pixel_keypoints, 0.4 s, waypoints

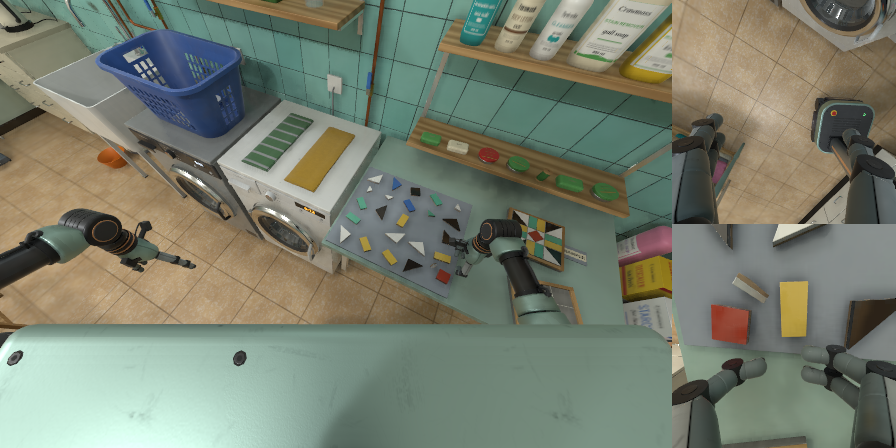R 437 138 800, 0 50 87, 34 -81 47, 33, tips 0 -25 130, 12 24 131, -12 24 131. L -511 124 671, 0 50 87, 100 0 0, 126, tips 0 75 145, 12 -74 147, -12 -74 147. Base. Camera 801, 0 -50 -87

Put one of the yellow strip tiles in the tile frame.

R624524521608553522609537515t500500500i500500500m500500500 L299536499354560500306560500 B499500500
